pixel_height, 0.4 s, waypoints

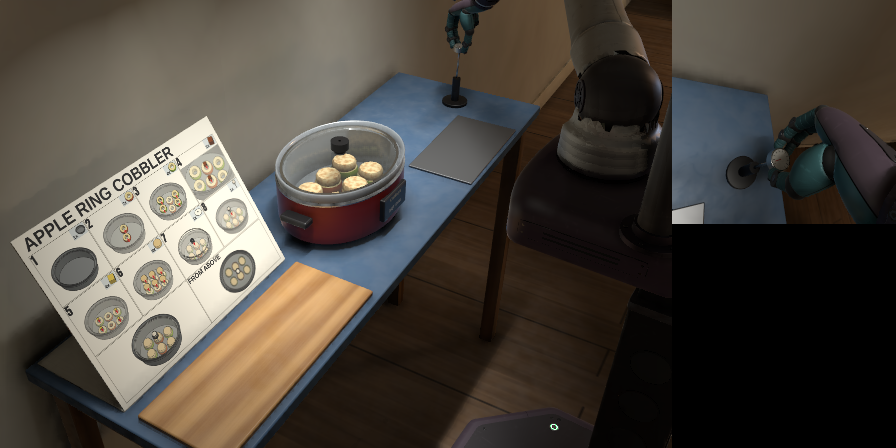R 289 734 1728, 0 100 -1, -43 1 90, 23, tips 15 26 124, 23 64 125, 6 64 125, -10 43 56, -22 42 51. Base. Camera 890, -1 59 81, 100 2 0

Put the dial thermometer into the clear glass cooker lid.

R460008250500500500485t501510498i499495499m500495499r500500500l500500500
